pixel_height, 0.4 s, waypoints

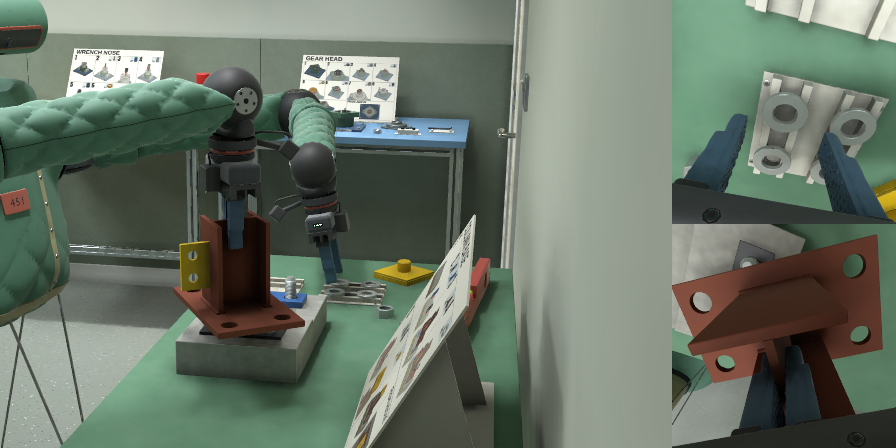R -145 378 1401, 0 100 1, 43 0 -90, 5. L 4 547 1799, 20 98 -3, 16 0 99, 56. Camera 602, 0 24 97, 100 -2 0

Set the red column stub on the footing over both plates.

R248214235500553500495 L333270056
